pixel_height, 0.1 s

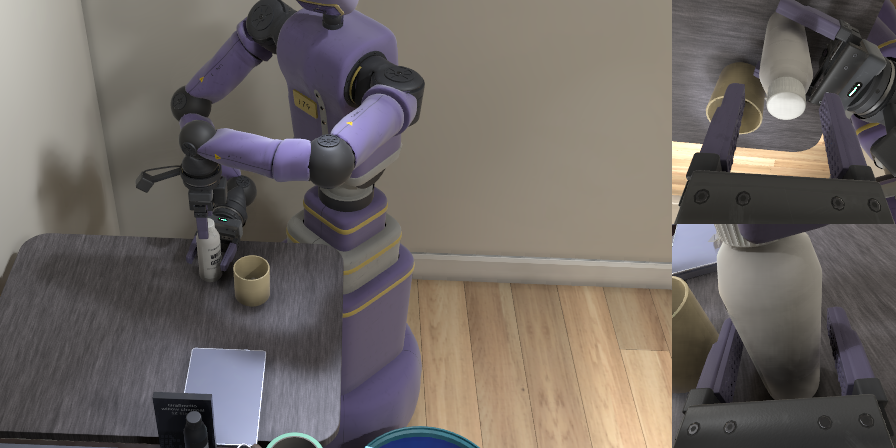R -194 1163 1191, -26 12 -96, -96 0 26, 56. L -194 1074 1197, 0 100 0, 0 0 100, 50. Camera 1211, 2 67 74, 100 -3 0

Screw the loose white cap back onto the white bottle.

R208255050500500500500 L204213154499486501500
